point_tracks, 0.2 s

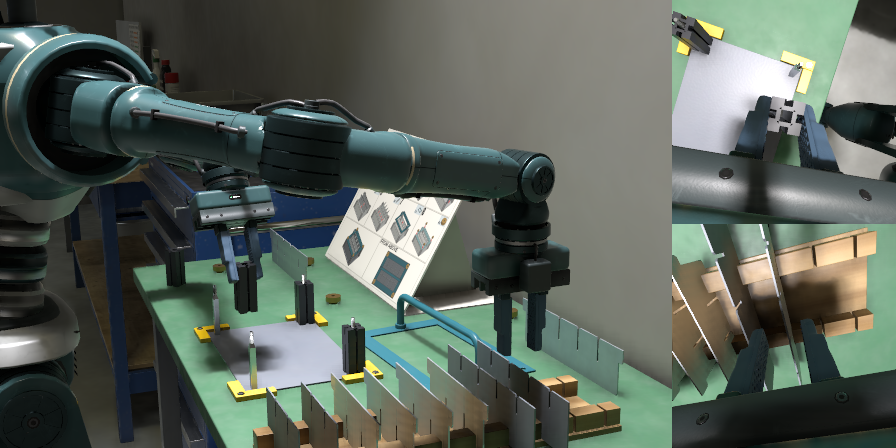R 227 146 1176, 3 97 23, 94 -10 32, 32. L -131 70 1361, 21 96 -20, -91 12 -41, 26. Base. Camera 529, -3 -97 -23
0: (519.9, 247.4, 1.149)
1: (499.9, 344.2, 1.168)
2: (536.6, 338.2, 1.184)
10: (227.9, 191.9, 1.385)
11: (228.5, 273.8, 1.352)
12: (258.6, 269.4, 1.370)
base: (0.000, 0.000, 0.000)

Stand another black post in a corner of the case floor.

0: (519.8, 247.4, 1.149)
1: (499.8, 344.2, 1.168)
2: (536.6, 338.2, 1.184)
10: (232.6, 195.4, 1.345)
11: (239.4, 278.5, 1.314)
12: (253.8, 276.7, 1.321)
